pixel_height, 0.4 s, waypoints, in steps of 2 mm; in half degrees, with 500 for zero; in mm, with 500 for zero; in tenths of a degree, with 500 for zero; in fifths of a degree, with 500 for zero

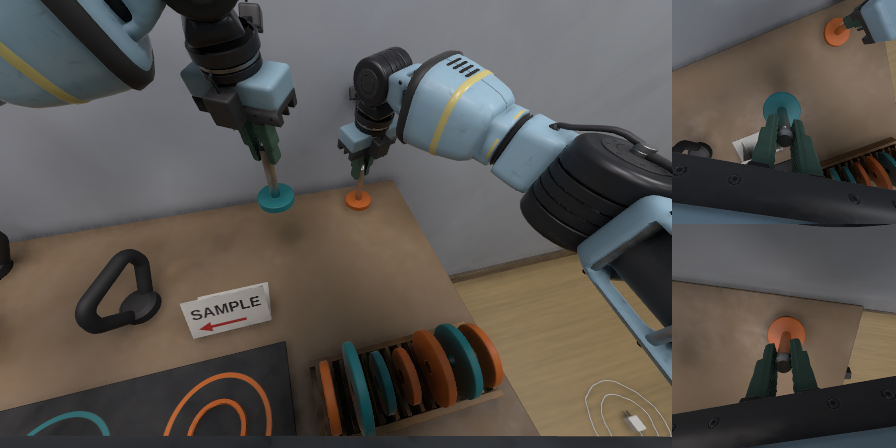R 54 375 469, -9 99 13, 83 0 56, 15. L -102 228 327, 6 98 16, 94 0 -34, 15. Base. Head 0 50. Camera 1252, 0 77 64, 100 0 0

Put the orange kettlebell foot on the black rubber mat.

R362145470500500500485 L265150513500500500485 B500500500
